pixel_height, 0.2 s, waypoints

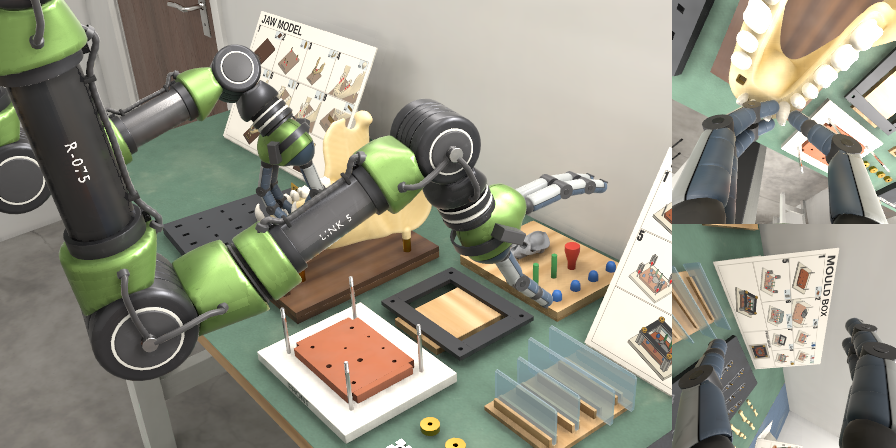R 216 548 883, 81 48 34, 41 -87 27, 126, tips 0 -75 146, 12 74 147, -12 74 147. L -128 656 1210, 1 100 -2, 91 -2 -41, 12, tips 0 13 145, 12 -14 145, -12 -17 147. Base. Camera 809, -5 49 87, 100 10 0

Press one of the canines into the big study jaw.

R564240261t500500500i500500500m500500500 L294207160500500500501t500499500i500499500m500501500 B500500500
